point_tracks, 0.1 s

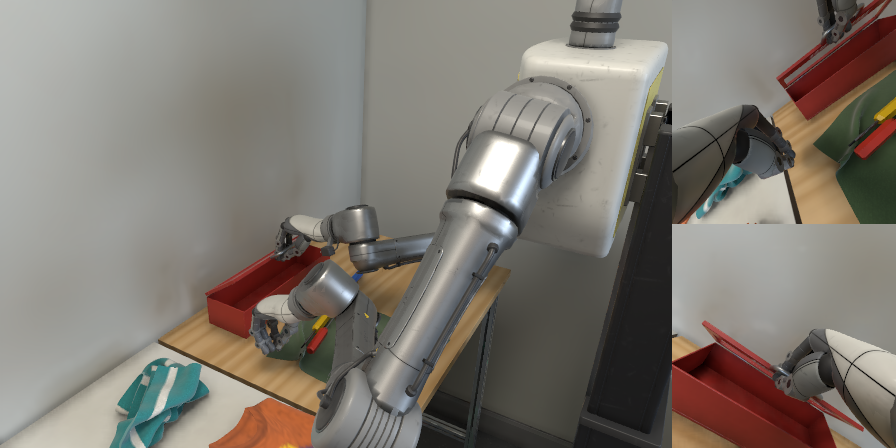R -124 76 1310, -42 69 60, -74 -64 22, 0, tips 19 51 133, 25 58 136, 6 50 133, -11 50 131. L -120 240 1104, -13 86 49, 83 36 -42, 0, tips 18 -47 134, 25 -56 136, 6 -53 135, -11 -56 131. Base. Camera 1570, 1 -91 -42
0: (302.4, 220.4, 1.238)
1: (286.1, 257.9, 1.308)
2: (280.1, 252.4, 1.312)
3: (0.019, 0.051, 0.133)
4: (0.025, 0.058, 0.136)
5: (0.006, 0.050, 0.133)
6: (-0.011, 0.050, 0.131)
10: (279.8, 294.7, 1.045)
11: (279.2, 344.8, 1.099)
12: (271.3, 340.3, 1.108)
13: (0.018, -0.047, 0.134)
14: (0.025, -0.056, 0.136)
15: (0.006, -0.053, 0.135)
16: (-0.011, -0.056, 0.131)
base: (0.000, 0.000, 0.000)

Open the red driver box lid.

0: (295.0, 208.5, 1.236)
1: (278.3, 245.7, 1.307)
2: (272.3, 240.1, 1.311)
3: (0.019, 0.061, 0.129)
4: (0.023, 0.046, 0.132)
5: (0.006, 0.051, 0.134)
6: (-0.011, 0.051, 0.130)
10: (280.0, 294.6, 1.045)
11: (279.3, 344.7, 1.099)
12: (271.4, 340.2, 1.108)
13: (0.019, -0.058, 0.129)
14: (0.023, -0.047, 0.133)
15: (0.006, -0.051, 0.134)
16: (-0.011, -0.055, 0.131)
